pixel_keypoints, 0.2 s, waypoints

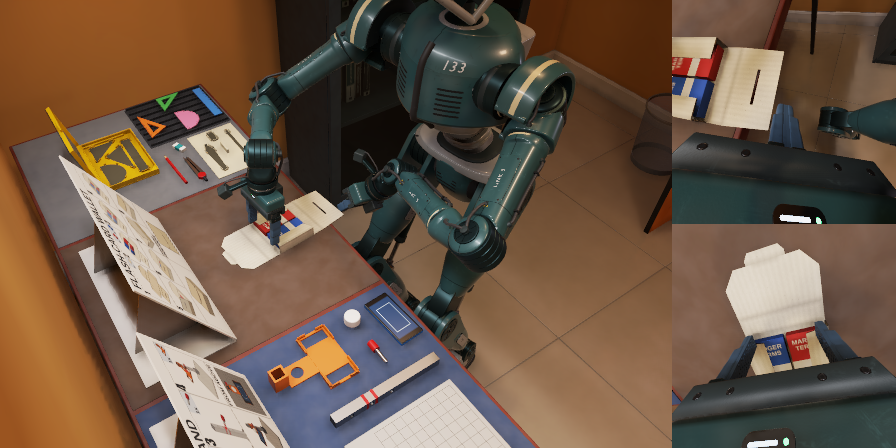R -167 9 1404, -6 74 67, -61 -55 56, 83. L 19 -43 1502, -59 32 74, 73 -18 66, 0. Base. Camera 1032, -1 -71 -71

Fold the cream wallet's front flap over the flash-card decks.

R426445501439524501415487501 L536447499 B500500500
